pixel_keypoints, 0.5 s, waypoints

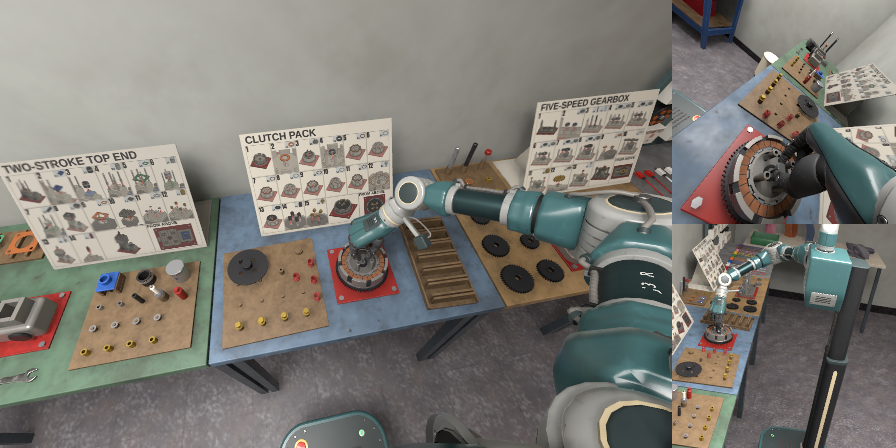R 71 81 736, 1 60 80, -98 15 -10, 2, tips 15 35 124, 16 60 125, 7 44 66, -10 41 58, -22 41 53. Base. Head -11 53. Camera 1529, 0 -60 -80

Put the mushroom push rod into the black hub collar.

R530506507530545505524546506t501507498i501494498m500500500r500500500l500500500 B500500500
